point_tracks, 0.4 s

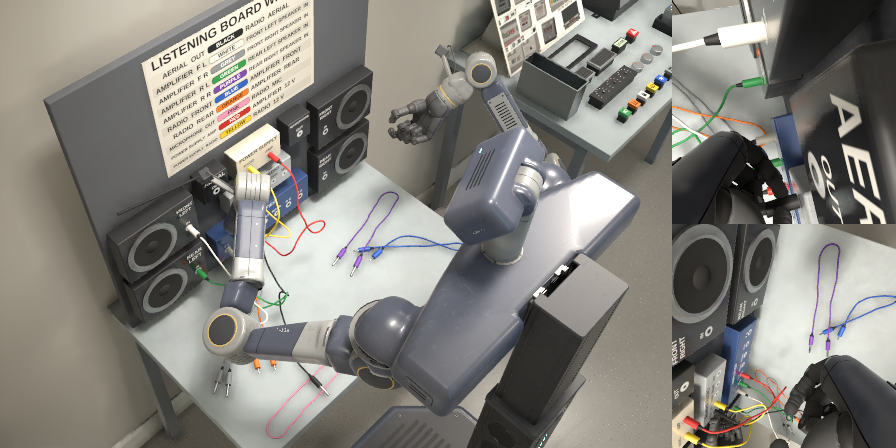R 116 -215 1683, -92 35 -17, 2 48 88, 12, tips 17 27 107, 17 66 108, 6 43 74, -10 40 66, -21 39 60. L -213 -36 1736, 8 -28 96, 43 -86 -29, 0, tips 14 -36 106, 18 -57 110, 7 -45 63, -10 -43 55, -22 -42 50. Base. Camera 1571, 2 -62 -79
0: (435.0, 109.3, 1.703)
1: (387.2, 122.6, 1.668)
2: (386.6, 131.1, 1.697)
3: (0.017, 0.027, 0.107)
4: (0.017, 0.066, 0.108)
5: (0.006, 0.043, 0.074)
6: (-0.010, 0.040, 0.066)
7: (-0.021, 0.039, 0.060)
10: (231.4, 221.9, 1.621)
11: (244.3, 203.6, 1.733)
12: (240.7, 211.3, 1.739)
13: (0.014, -0.036, 0.106)
14: (0.018, -0.057, 0.110)
15: (0.007, -0.045, 0.063)
16: (-0.010, -0.043, 0.055)
17: (-0.022, -0.042, 0.050)
base: (0.000, 0.000, 0.000)

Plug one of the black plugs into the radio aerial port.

0: (434.5, 109.2, 1.705)
1: (386.8, 122.5, 1.671)
2: (386.2, 131.0, 1.698)
3: (0.018, 0.028, 0.107)
6: (-0.010, 0.040, 0.065)
7: (-0.022, 0.040, 0.059)
10: (228.6, 219.0, 1.624)
11: (241.4, 200.6, 1.736)
12: (238.0, 208.1, 1.741)
13: (0.020, -0.054, 0.095)
14: (0.023, -0.036, 0.096)
16: (-0.011, -0.043, 0.056)
17: (-0.021, -0.042, 0.051)
